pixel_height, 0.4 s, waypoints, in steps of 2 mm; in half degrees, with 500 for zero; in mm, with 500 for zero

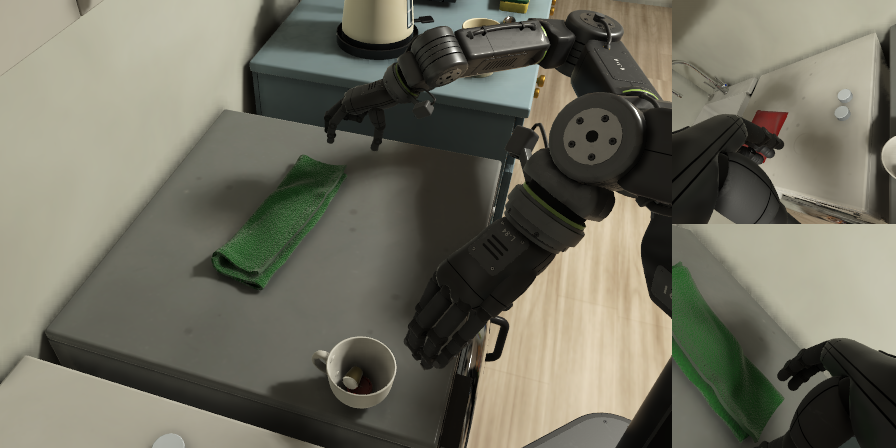R 27 634 870, -17 99 3, -97 -17 16, 61, tips 12 3 105, 20 77 106, 5 76 106, -8 34 56, -18 33 50. L 112 468 362, 0 100 0, 89 0 45, 81, tips 13 10 103, 18 -89 104, 3 -90 105, -11 -90 102, -24 -88 86. Camera 1586, 0 69 72, 100 0 0

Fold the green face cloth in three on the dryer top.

R350122492498500491520t500486498i500512498m500514500r500500500l501500500 L460320559
